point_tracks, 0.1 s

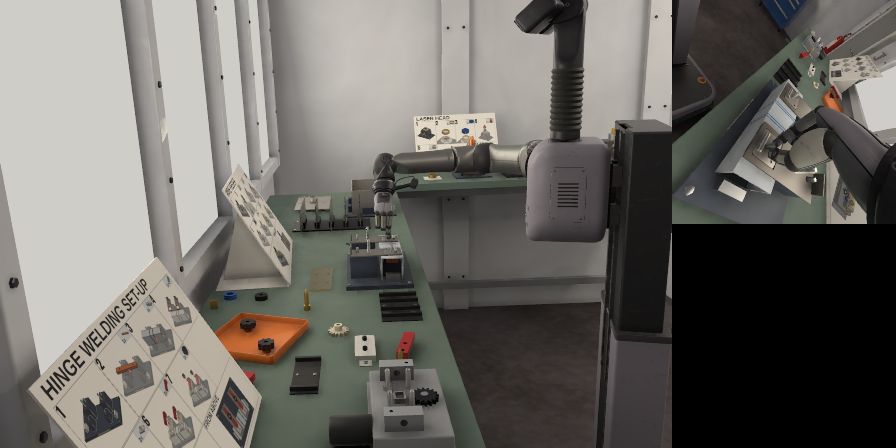R 144 28 1710, 4 96 28, -16 28 -95, 0, tips 11 28 104, 14 44 105, 5 37 59, -8 34 53. Base. Camera 1403, -5 -97 -25
0: (386.2, 191.0, 1.677)
1: (387.1, 232.1, 1.720)
2: (386.5, 234.2, 1.701)
3: (0.011, 0.028, 0.104)
4: (0.014, 0.044, 0.105)
5: (0.005, 0.037, 0.059)
6: (-0.008, 0.034, 0.053)
base: (0.000, 0.000, 0.000)

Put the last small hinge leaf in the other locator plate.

0: (386.3, 191.1, 1.677)
1: (387.2, 232.0, 1.721)
2: (386.6, 234.5, 1.699)
3: (0.011, 0.025, 0.104)
4: (0.013, 0.047, 0.105)
